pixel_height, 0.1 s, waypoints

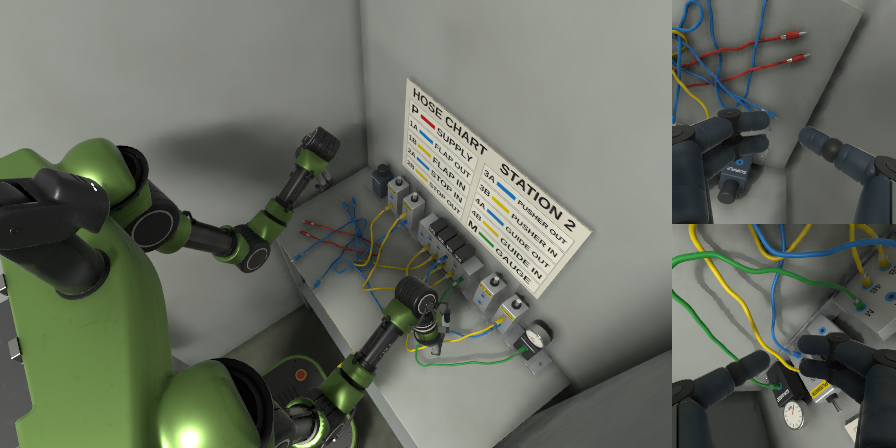R 175 1138 362, 43 86 27, 15 -37 92, 23, tips 0 -21 130, 12 20 131, -12 20 131. L -171 1069 819, 0 100 0, -74 0 67, 24, tips 0 21 130, 12 -20 131, -12 -20 131. Base. Camera 1277, -8 85 52, 100 10 0

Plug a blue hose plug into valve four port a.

R414314129522529502499t500500500i500499500m500500500 L315181208500501500499t500499499i500500500m500501500 B500500500
